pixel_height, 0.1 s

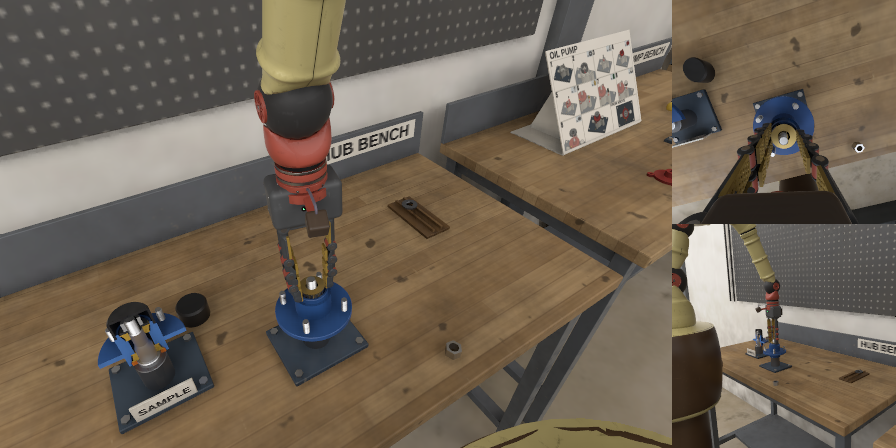R -48 440 426, 0 100 0, 95 0 31, 38. Base. Camera 595, -1 62 79, 100 2 0

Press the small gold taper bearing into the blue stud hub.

R311277154501500500513 B500500500
